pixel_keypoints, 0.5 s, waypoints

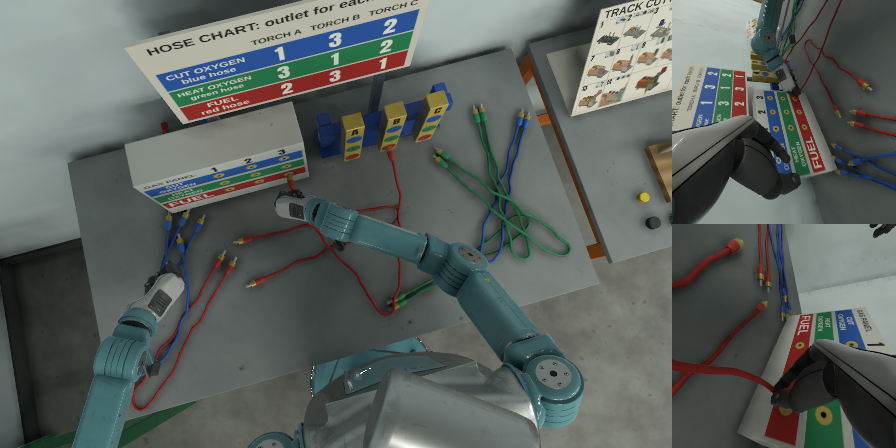R -105 -72 1228, -4 -44 90, -100 4 -3, 0, tips 13 38 125, 16 54 126, 6 45 63. L -359 104 1017, -44 -31 84, -73 68 -13, 9, tips 15 -30 124, 15 -64 125, 6 -44 74. Base. Camera 1274, 0 -19 -98

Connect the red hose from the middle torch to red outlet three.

R454478502461446502450447502t506534484i507467483m500500500 L333612500t500500500i500500500m500500500 B500500500
